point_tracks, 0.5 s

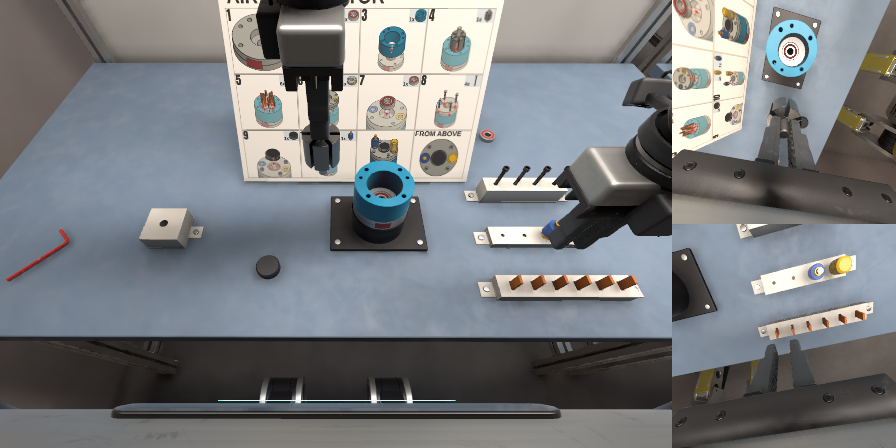R 276 16 350, 1 54 84, 100 -1 -1, 17. L -18 -113 334, 0 55 84, 0 84 -55, 11. Base. Head 0 57. Camera 439, 0 -54 -84
0: (665.3, 163.6, 0.250)
1: (555.4, 236.4, 0.350)
2: (586.9, 236.3, 0.350)
10: (312.2, -6.7, 0.233)
11: (318.6, 130.6, 0.325)
12: (319.3, 112.4, 0.342)
base: (0.000, 0.000, 0.000)
head: (0.000, 1.000)

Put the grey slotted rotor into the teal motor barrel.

0: (665.7, 163.7, 0.249)
1: (555.5, 236.5, 0.350)
2: (587.0, 236.4, 0.350)
10: (414.7, -11.8, 0.234)
11: (391.9, 123.0, 0.330)
12: (390.1, 111.4, 0.341)
head: (0.000, 0.998)
